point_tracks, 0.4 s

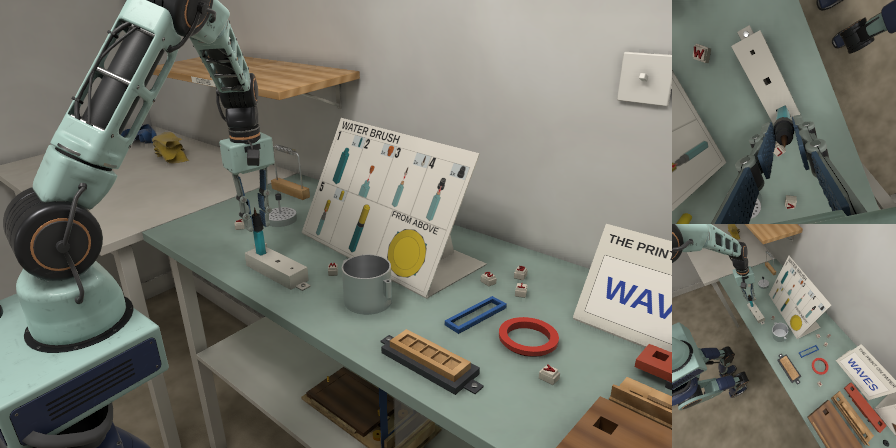R -174 -12 1260, 6 90 43, -84 28 -47, 26. Base. Camera 638, -7 -90 -43
0: (248.3, 166.0, 1.208)
1: (264.6, 214.8, 1.270)
2: (245.8, 220.6, 1.249)
base: (0.000, 0.000, 0.000)

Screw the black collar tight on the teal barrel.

0: (248.0, 166.4, 1.209)
1: (267.4, 214.4, 1.274)
2: (242.3, 222.1, 1.245)
